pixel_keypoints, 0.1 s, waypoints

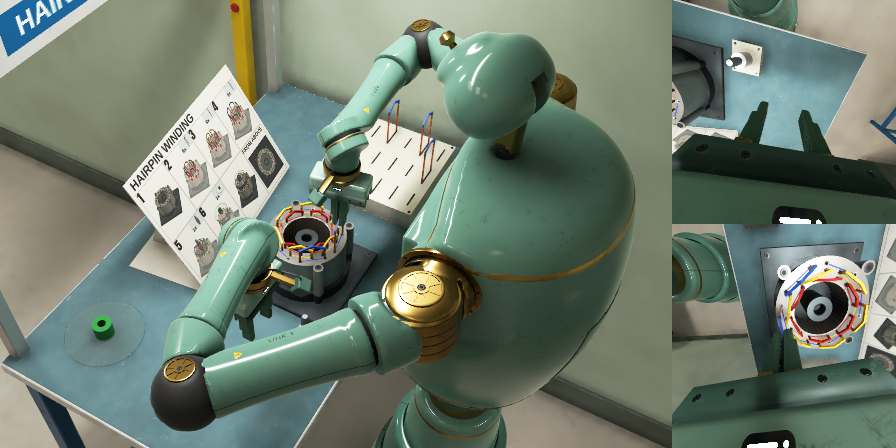R 7 -11 1535, -3 66 75, -95 -26 19, 2. L -136 169 1341, -1 67 74, -49 65 -59, 44. Base. Camera 1334, 2 -67 -74

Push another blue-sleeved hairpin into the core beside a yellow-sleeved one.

R503445517507509516499506516 L417580499411664499431624499 B500500500
